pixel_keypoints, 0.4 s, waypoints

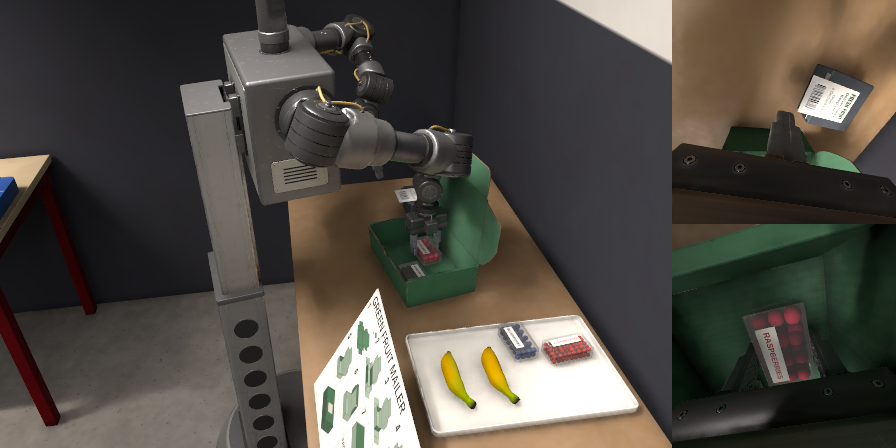R 259 70 1746, 5 83 55, 96 -20 21, 58. L 132 -153 1828, 25 78 58, 93 -36 8, 0. Base. Camera 1835, -5 -83 -55

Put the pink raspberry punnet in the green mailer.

R589483500573540499602530501 L533374500 B500500500
